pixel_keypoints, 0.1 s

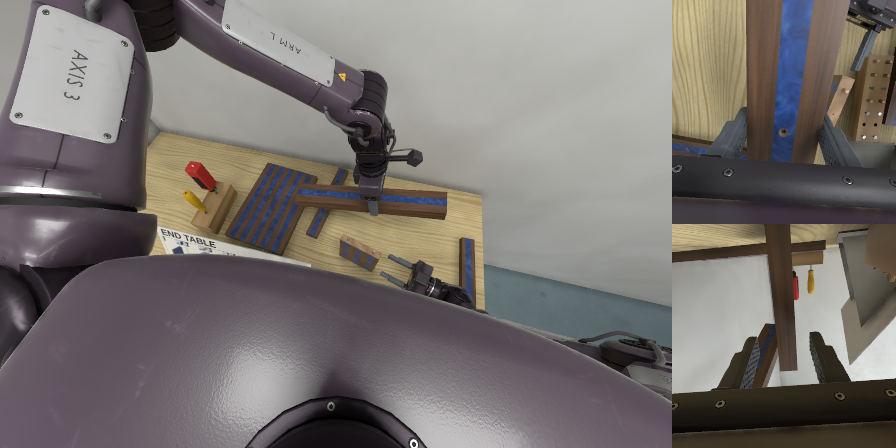R 161 130 691, -88 -44 21, -48 80 -37, 50. L 107 -63 595, 21 51 83, -25 85 -46, 64. Base. Camera 787, 0 -43 -90

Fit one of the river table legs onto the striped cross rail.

R588589500555546500546575500 L546432509535491526545458510 B500500500
